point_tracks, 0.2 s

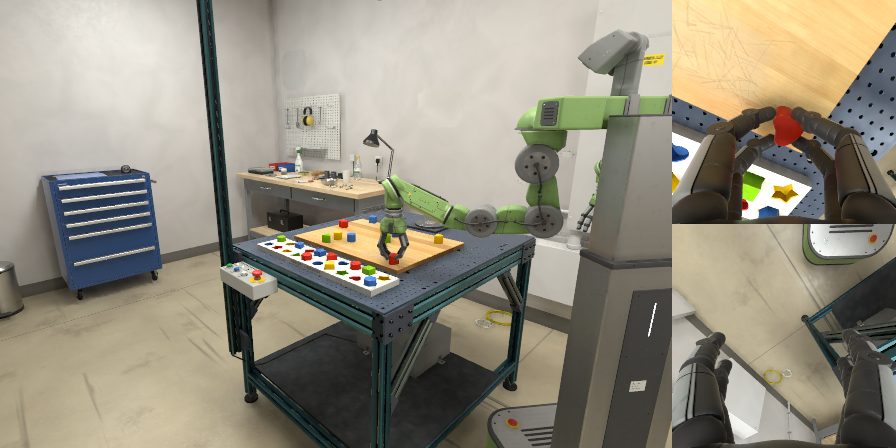R 1106 13 1609, 1 97 25, -99 4 -11, 126, tips 18 -74 147, 18 74 147, -18 74 147, -18 -74 147. L 209 114 1403, 3 95 30, 93 8 -35, 16, tips 19 16 146, 18 -17 146, -18 -16 146, -18 16 146. Base. Camera 523, -1 -97 -25
0: (602.2, 198.1, 1.579)
1: (613.4, 225.4, 1.617)
2: (581.5, 226.9, 1.601)
3: (0.018, -0.074, 0.147)
4: (0.018, 0.074, 0.147)
5: (-0.018, 0.074, 0.147)
6: (-0.018, -0.074, 0.147)
10: (392.5, 222.9, 1.367)
11: (396.8, 254.6, 1.397)
12: (387.0, 253.5, 1.410)
13: (0.019, 0.016, 0.146)
14: (0.018, -0.017, 0.146)
15: (-0.018, -0.016, 0.146)
16: (-0.018, 0.016, 0.146)
base: (0.000, 0.000, 0.000)

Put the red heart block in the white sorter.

0: (602.2, 198.1, 1.579)
1: (613.4, 225.5, 1.617)
2: (581.5, 226.9, 1.601)
10: (392.5, 220.6, 1.364)
11: (394.8, 252.2, 1.397)
12: (389.0, 251.6, 1.404)
13: (0.018, 0.013, 0.145)
14: (0.018, -0.013, 0.145)
15: (-0.018, -0.012, 0.145)
16: (-0.018, 0.013, 0.145)
